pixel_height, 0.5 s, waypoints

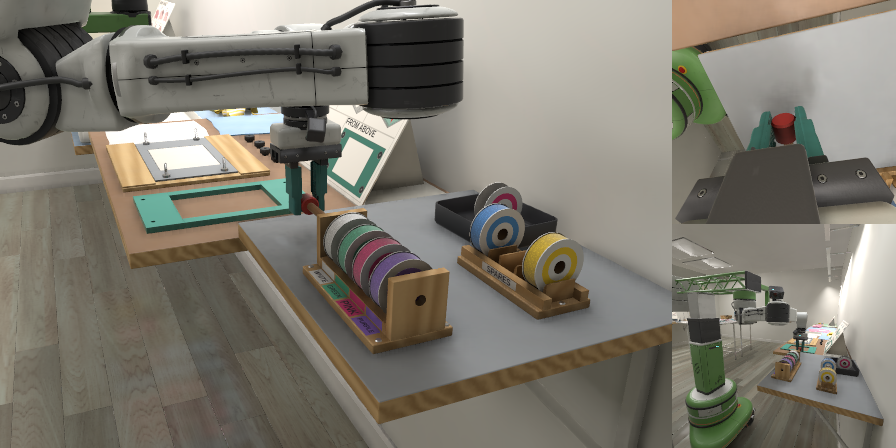R -41 335 925, 1 100 -3, 92 0 39, 27. Camera 383, 0 37 93, 100 -1 0

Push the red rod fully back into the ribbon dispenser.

R310205051503499501487
